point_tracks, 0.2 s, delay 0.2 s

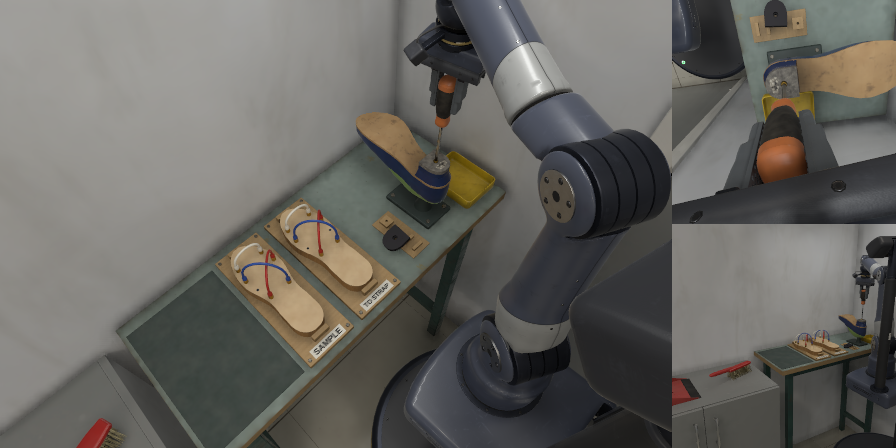R 189 -210 796, 6 56 83, -79 -48 38, 29. Base. Camera 884, -7 -55 -83
0: (455.9, 38.7, 0.696)
1: (457.6, 106.1, 0.786)
2: (432.4, 95.2, 0.805)
base: (0.000, 0.000, 0.000)

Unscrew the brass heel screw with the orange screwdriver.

0: (457.3, 37.2, 0.694)
1: (450.7, 101.9, 0.790)
2: (440.6, 97.2, 0.798)
